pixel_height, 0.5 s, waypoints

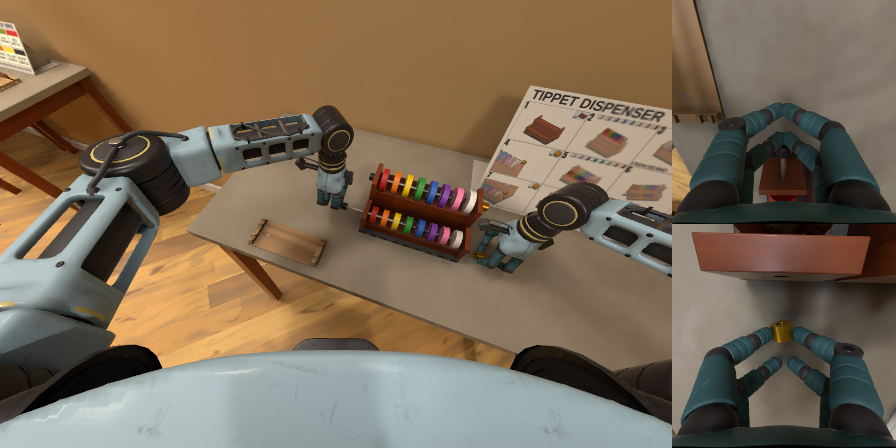R 387 526 228, -5 100 2, 32 0 95, 18, tips 19 -18 130, 19 16 130, -19 11 128, -19 -10 129. L -9 488 374, 0 100 0, 35 0 94, 0, tips 19 4 130, 19 -6 131, -19 -5 130, -19 5 130. Base. Head 0 58. Camera 542, 0 85 53, 100 0 0

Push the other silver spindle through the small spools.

R488256016500501500485t500503499i500492497m500500500r500500500 L337202054500500499500t500487493i500522487m500521487r500479487 B500500500
